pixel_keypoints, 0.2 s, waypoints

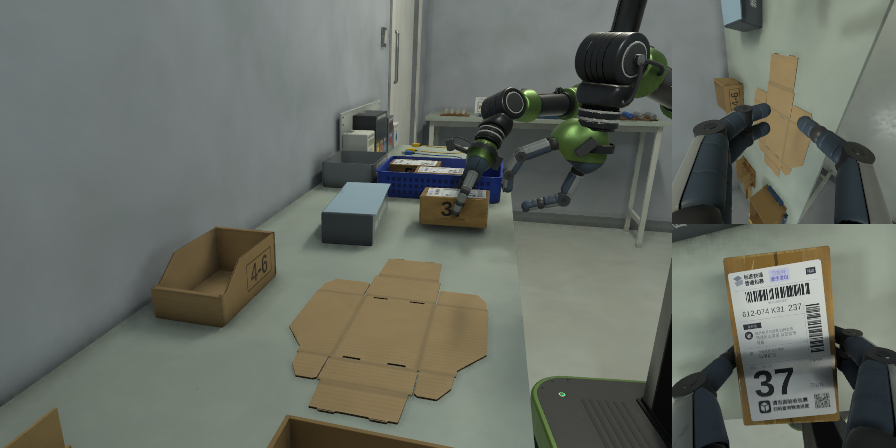R 284 -50 1183, -32 86 39, 31 -29 91, 84, tips 0 -50 145, 12 51 147, -12 51 147. L 301 -50 838, -68 63 38, 70 72 5, 29, tips 0 23 145, 12 -23 147, -12 -23 146. Base. Camera 374, -1 -95 -30

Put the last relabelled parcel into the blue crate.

R646360486621440492624428482t500511500i500491500m500491500 L744377500693470500671435500t500500500i500500500m500500500 B500500500
